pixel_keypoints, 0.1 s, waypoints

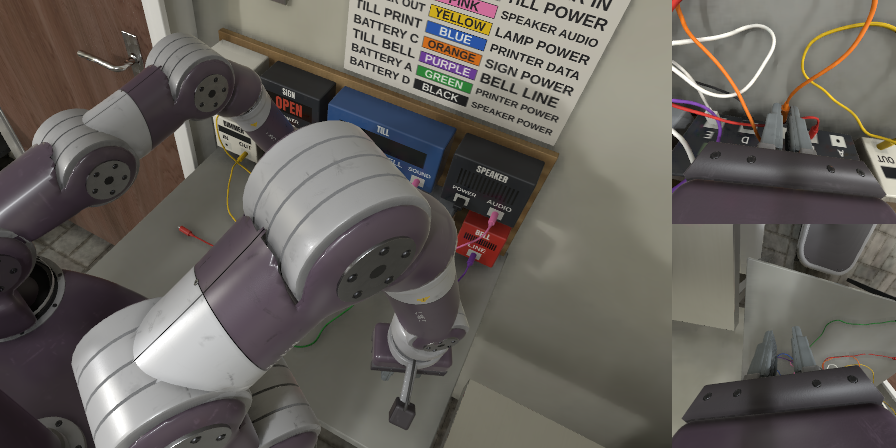R 89 208 726, -5 51 86, -100 -9 -1, 24. L -66 -55 1109, 10 35 93, -88 -40 25, 11. Base. Camera 896, 6 -63 -78

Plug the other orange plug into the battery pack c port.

R576677500576717500546713501 L466418509470452507478457510 B501500500
